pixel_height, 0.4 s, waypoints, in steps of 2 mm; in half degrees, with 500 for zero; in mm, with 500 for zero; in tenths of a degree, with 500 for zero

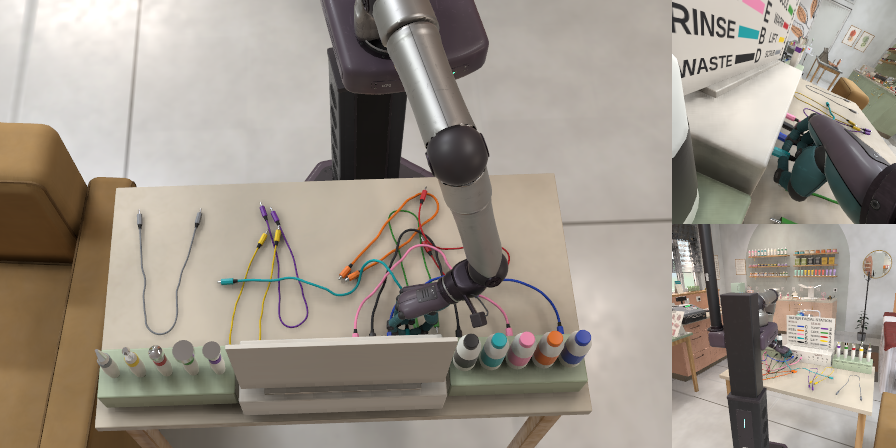R 119 1747 608, -21 93 -31, -97 -23 -2, 1, tips 17 35 106, 18 57 109, 7 45 62, -10 43 56, -22 42 51. Base. Camera 2581, -1 90 44, 100 1 0

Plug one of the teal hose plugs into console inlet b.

R403334417500500500499t504521487i505480485m500500500r500499500l501499500 B501500500
